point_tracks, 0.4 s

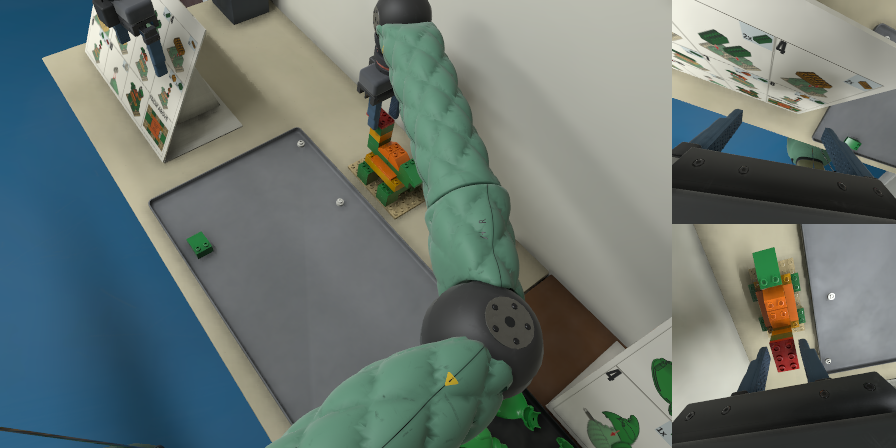R 90 -202 914, -5 53 84, -81 48 -35, 41. L -353 -312 882, -5 53 84, 70 62 -35, 110. Camera 1594, 5 -53 -84
0: (392.4, 63.9, 0.813)
1: (395.1, 109.3, 0.925)
2: (370.2, 122.1, 0.904)
10: (119.1, -11.2, 0.781)
11: (161.1, 69.2, 0.860)
12: (120.7, 33.7, 0.905)

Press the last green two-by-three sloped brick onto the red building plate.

0: (367.9, 64.5, 0.781)
1: (373.2, 111.8, 0.892)
2: (348.1, 124.4, 0.872)
10: (118.9, -11.3, 0.781)
11: (160.9, 69.2, 0.859)
12: (120.6, 33.7, 0.905)
